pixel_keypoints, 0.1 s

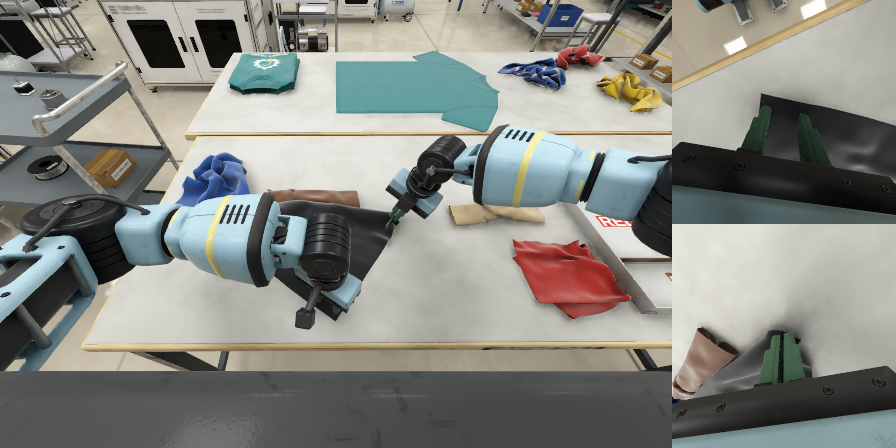R 153 -25 668, -22 46 86, 77 62 -13, 3. L -15 158 535, 0 61 79, -82 -45 35, 32. Base. Head 0 52. Camera 1359, 0 -62 -79

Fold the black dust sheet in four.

R581443500554479501563489499 L492575502 B500500500 E500500
